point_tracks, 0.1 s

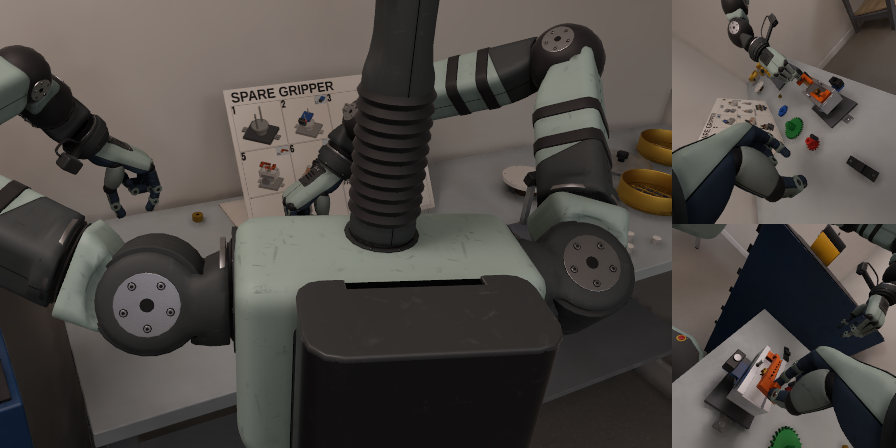R -45 26 1038, -1 90 43, -94 13 -31, 0, tips 13 32 104, 13 48 105, 6 38 53, -9 35 47. L -294 -24 994, -5 85 52, -84 24 -49, 17, tips 12 -18 105, 13 -60 105, 6 -36 62, -8 -33 56. Base. Camera 1520, 6 -86 -51
0: (305.2, 166.2, 0.987)
1: (311.8, 238.7, 1.041)
2: (299.3, 240.6, 1.035)
3: (0.013, 0.032, 0.104)
4: (0.013, 0.048, 0.105)
5: (0.006, 0.038, 0.053)
6: (-0.009, 0.035, 0.047)
10: (126.0, 130.8, 0.932)
11: (122.0, 209.3, 0.985)
12: (147.0, 203.5, 1.003)
13: (0.012, -0.018, 0.105)
14: (0.013, -0.060, 0.105)
15: (0.006, -0.036, 0.062)
16: (-0.008, -0.033, 0.056)
base: (0.000, 0.000, 0.000)

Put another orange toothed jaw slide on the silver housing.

0: (304.1, 174.4, 0.994)
1: (310.8, 246.0, 1.049)
2: (298.4, 248.3, 1.041)
3: (0.014, 0.041, 0.101)
4: (0.014, 0.041, 0.103)
10: (126.3, 130.7, 0.932)
11: (122.4, 209.2, 0.985)
12: (147.3, 203.5, 1.003)
13: (0.013, -0.018, 0.105)
15: (0.005, -0.036, 0.061)
16: (-0.008, -0.034, 0.055)
